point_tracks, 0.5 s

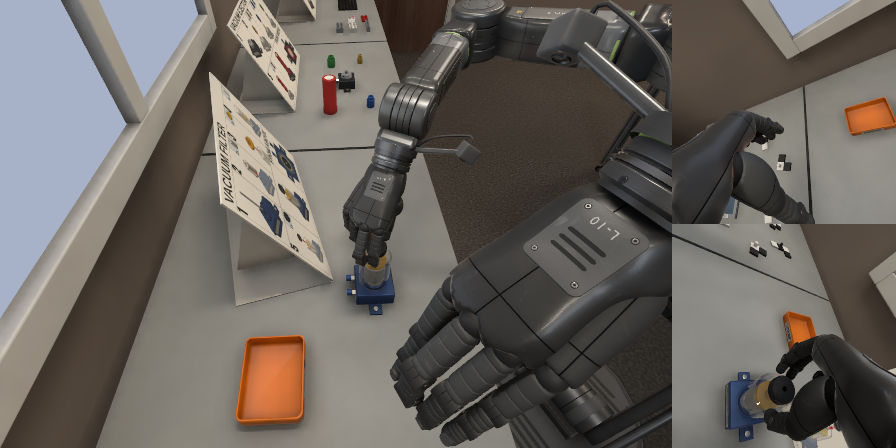R 71 38 604, 3 66 75, -51 65 -56, 44, tips 15 17 124, 24 76 125, 6 77 125, -10 41 66, -21 39 59. L 102 87 263, 3 67 74, 91 -33 26, 96, tips 15 12 123, 21 -106 124, 4 -106 125, -13 -107 122, -28 -104 102. Camera 1457, -3 -67 -74
0: (381.8, 194.1, 0.515)
1: (385.3, 232.8, 0.622)
2: (368.4, 259.0, 0.586)
3: (0.015, 0.017, 0.124)
4: (0.024, 0.076, 0.125)
5: (0.006, 0.077, 0.125)
6: (-0.010, 0.041, 0.066)
7: (-0.021, 0.039, 0.059)
10: (537.6, 236.1, 0.174)
11: (533.9, 310.1, 0.278)
12: (406.6, 375.2, 0.248)
13: (0.015, 0.012, 0.123)
14: (0.021, -0.106, 0.124)
15: (0.004, -0.106, 0.125)
16: (-0.013, -0.107, 0.122)
17: (-0.028, -0.104, 0.102)

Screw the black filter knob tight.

0: (380.7, 194.0, 0.514)
1: (368.6, 231.8, 0.625)
2: (383.8, 260.2, 0.583)
3: (0.015, 0.016, 0.124)
5: (0.006, 0.077, 0.126)
6: (-0.010, 0.041, 0.065)
10: (537.7, 236.1, 0.174)
11: (534.0, 310.1, 0.279)
12: (406.7, 375.2, 0.248)
